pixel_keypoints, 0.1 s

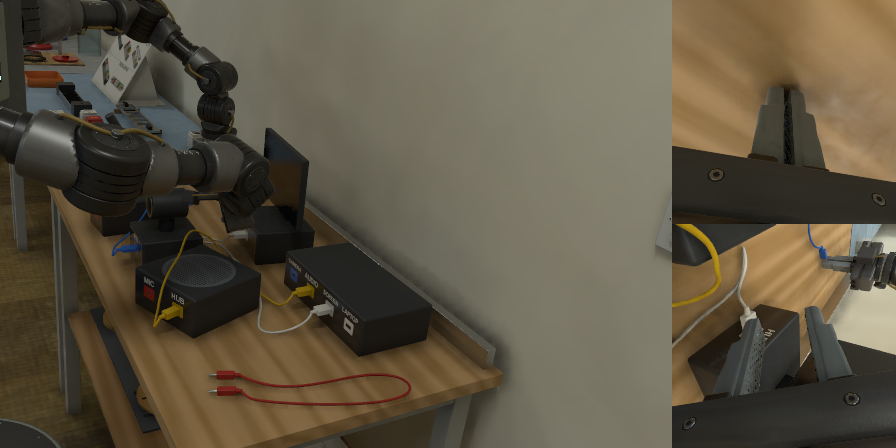R -222 -32 1341, -33 11 94, -25 -97 3, 33. L -324 -97 1765, -12 92 37, 81 31 -51, 3. Base. Camera 635, 12 -92 -38

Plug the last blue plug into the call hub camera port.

R401460502392493501385454501 L379373497379440499374438496 B500500500
